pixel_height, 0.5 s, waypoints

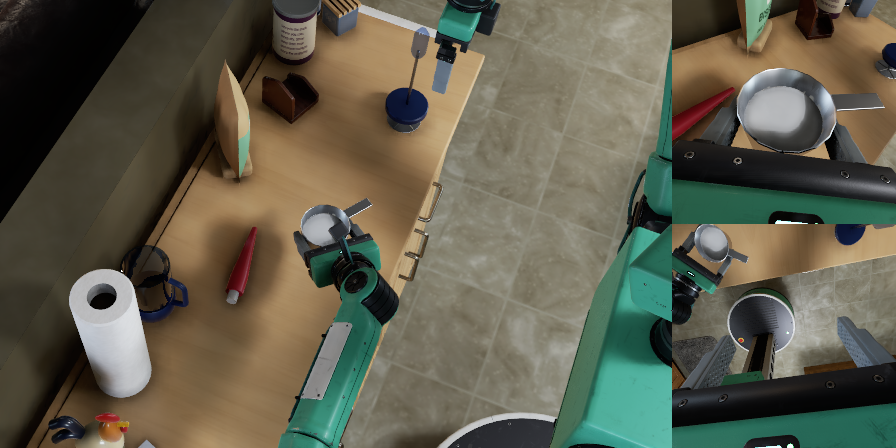R 250 1091 959, 0 100 0, 37 0 93, 110. L 83 1434 855, -31 47 82, 94 0 35, 79. Camera 1542, 6 85 52, 100 -7 0

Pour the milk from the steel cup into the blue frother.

R452055451500500500500 L303222147500461500490
